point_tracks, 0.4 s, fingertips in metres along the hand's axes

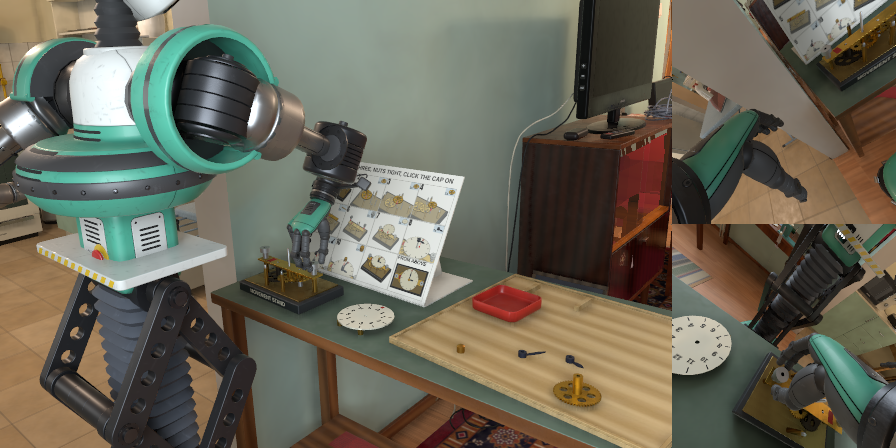R -48 84 1347, 7 95 29, -67 26 -70, 31, tips 15 24 124, 24 70 126, 6 69 125, -10 42 57, -22 41 52. L -432 49 1455, 5 95 29, -68 24 -69, 96, tips 15 12 123, 21 -106 124, 4 -106 125, -13 -107 122, -28 -104 102. Base. Camera 1390, -5 -96 -29
0: (309.0, 209.1, 1.312)
1: (321.1, 257.4, 1.364)
2: (305.4, 264.3, 1.329)
3 thumb: (0.015, 0.024, 0.124)
4 index: (0.024, 0.070, 0.126)
5 middle: (0.006, 0.069, 0.125)
6 ring: (-0.010, 0.042, 0.057)
7 little: (-0.022, 0.041, 0.052)
10: (148.9, 195.1, 1.420)
11: (133.7, 250.0, 1.415)
12: (176.4, 237.1, 1.495)
13 thumb: (0.015, 0.012, 0.123)
14 index: (0.021, -0.106, 0.124)
15 middle: (0.004, -0.106, 0.125)
16 ring: (-0.013, -0.107, 0.122)
17 little: (-0.028, -0.104, 0.102)
base: (0.000, 0.000, 0.000)

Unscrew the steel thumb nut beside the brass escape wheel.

0: (309.1, 210.3, 1.310)
1: (325.1, 261.6, 1.344)
2: (300.4, 262.4, 1.348)
3 thumb: (0.015, 0.021, 0.124)
4 index: (0.024, 0.072, 0.126)
5 middle: (0.006, 0.072, 0.125)
6 ring: (-0.010, 0.039, 0.065)
7 little: (-0.022, 0.040, 0.057)
10: (148.9, 195.2, 1.419)
11: (133.7, 250.1, 1.415)
12: (176.4, 237.2, 1.495)
